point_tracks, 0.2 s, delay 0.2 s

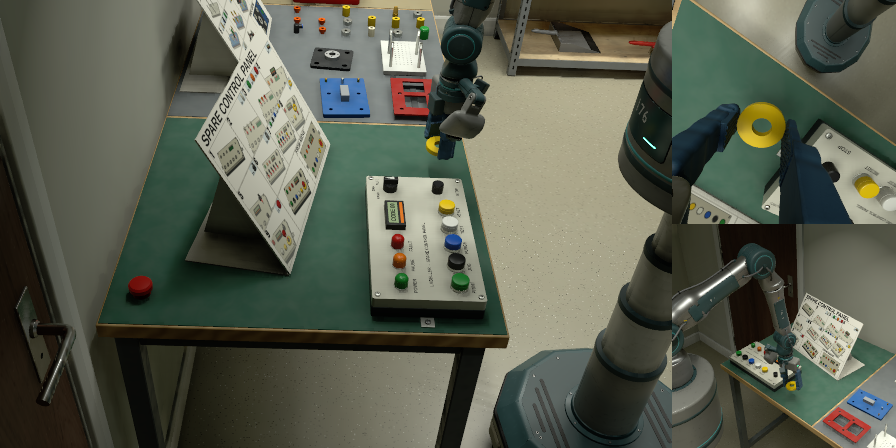R 221 -147 1502, -4 77 64, 29 62 -73, 54. Base. Camera 911, 4 -77 -64
0: (451.9, 98.9, 1.425)
1: (436.8, 140.9, 1.529)
2: (451.1, 160.9, 1.475)
base: (0.000, 0.000, 0.000)

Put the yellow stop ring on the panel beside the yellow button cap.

0: (455.2, 111.0, 1.348)
1: (438.4, 159.3, 1.442)
2: (459.9, 174.5, 1.398)
